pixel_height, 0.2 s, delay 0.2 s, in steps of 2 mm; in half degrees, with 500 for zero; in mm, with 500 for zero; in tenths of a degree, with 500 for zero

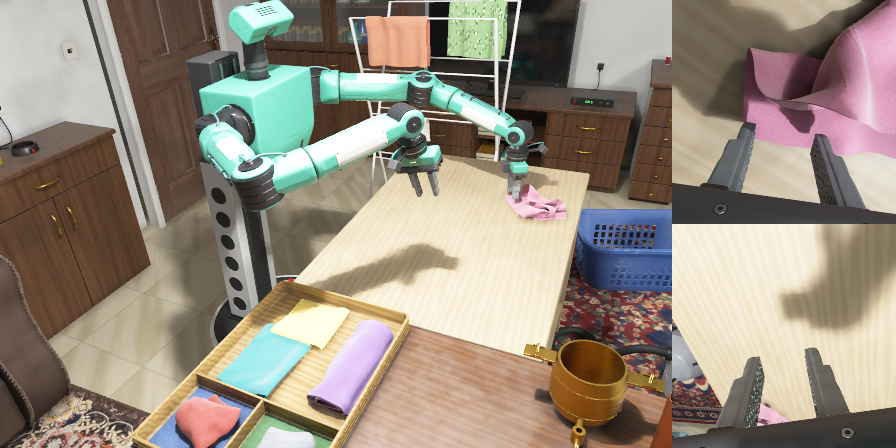R 191 623 1205, 28 95 10, -87 21 46, 34. L 546 854 1608, 0 100 0, -1 0 -100, 46. Base. Camera 1668, -3 51 86, 100 7 0

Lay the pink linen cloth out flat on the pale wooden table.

R426190522500500500500 L510193402500500500503 B500500500
